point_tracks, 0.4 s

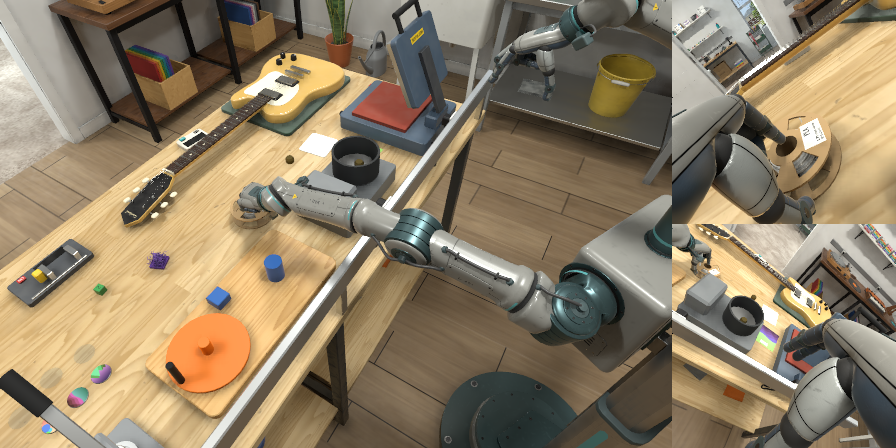R 378 -286 899, 4 66 75, -77 -46 44, 93, tips 15 -10 122, 24 103 119, 6 105 123, -8 32 79, -18 32 70. L -208 -45 1208, -5 46 89, 79 57 -25, 39, tips 15 -7 122, 16 -85 123, 6 -36 87, -9 -31 78, -18 -32 70. Camera 1782, -4 -66 -75
0: (536.3, 26.3, 0.809)
1: (545.4, 93.2, 0.874)
2: (492.7, 75.9, 0.924)
3: (0.015, -0.010, 0.122)
4: (0.024, 0.103, 0.119)
5: (0.006, 0.105, 0.123)
6: (-0.008, 0.032, 0.079)
7: (-0.018, 0.032, 0.070)
10: (255.0, 183.4, 1.101)
11: (267.9, 212.6, 1.201)
12: (252.1, 200.7, 1.215)
13: (0.015, -0.007, 0.122)
14: (0.016, -0.085, 0.123)
15: (0.006, -0.036, 0.087)
16: (-0.009, -0.031, 0.078)
17: (-0.018, -0.032, 0.070)

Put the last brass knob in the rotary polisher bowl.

0: (536.3, 26.3, 0.809)
1: (545.5, 93.2, 0.875)
2: (492.8, 75.9, 0.924)
5: (0.005, 0.105, 0.123)
6: (-0.009, 0.031, 0.079)
7: (-0.018, 0.033, 0.070)
10: (255.4, 185.1, 1.106)
11: (267.5, 213.5, 1.206)
12: (253.2, 202.7, 1.219)
13: (0.014, -0.011, 0.122)
14: (0.016, -0.083, 0.123)
15: (0.005, -0.036, 0.087)
17: (-0.018, -0.033, 0.071)
